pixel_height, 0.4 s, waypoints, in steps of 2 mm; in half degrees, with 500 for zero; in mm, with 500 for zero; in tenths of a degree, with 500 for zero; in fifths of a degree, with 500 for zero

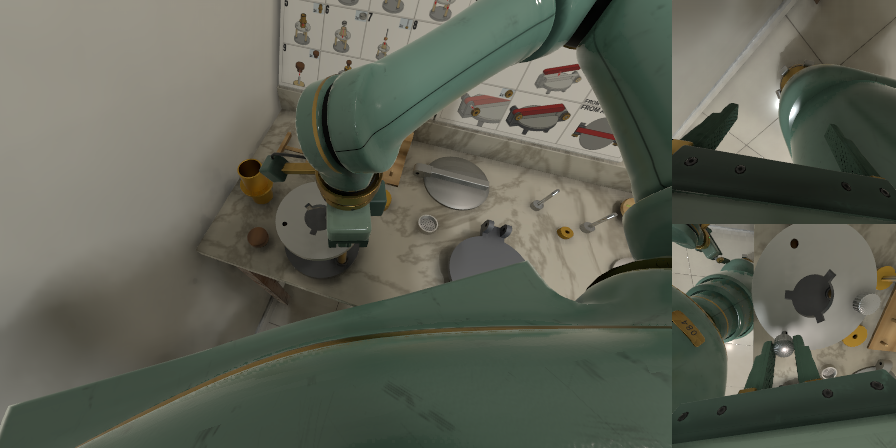R 13 360 164, 0 100 0, -2 0 100, 24. L -240 882 -73, 0 100 0, 97 0 26, 110. Base. Head -15 64. Camera 1351, 0 90 44, 100 0 0

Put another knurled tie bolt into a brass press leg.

R344234490500500500492 B500500500 E500500
